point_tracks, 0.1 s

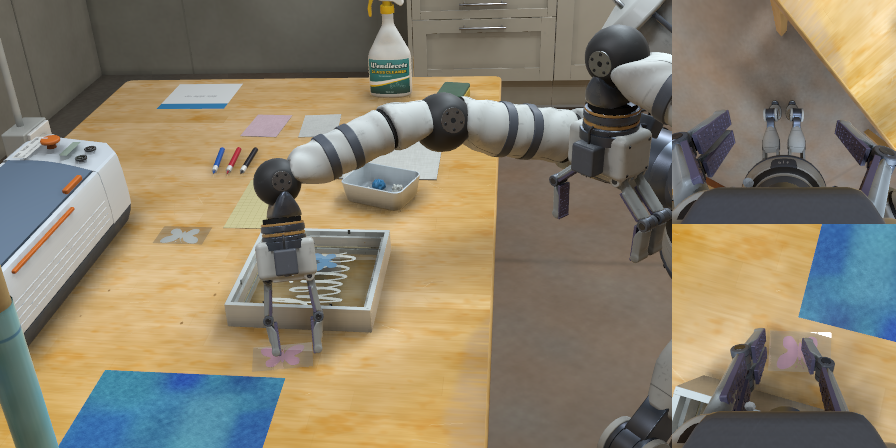R -58 169 1244, 11 99 4, -99 12 -4, 46. L 330 14 1071, 7 87 49, -57 -36 74, 120. Camera 773, -8 -87 -48
0: (285.4, 257.4, 1.239)
1: (317.8, 336.9, 1.245)
2: (272.4, 342.4, 1.243)
10: (607.8, 146.0, 1.013)
11: (557.3, 214.1, 1.123)
12: (647.0, 256.2, 1.020)

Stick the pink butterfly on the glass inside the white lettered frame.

0: (291.2, 254.8, 1.239)
1: (318.7, 334.7, 1.244)
2: (287.1, 339.2, 1.243)
10: (608.0, 145.9, 1.013)
11: (557.4, 214.0, 1.123)
12: (647.2, 256.1, 1.020)
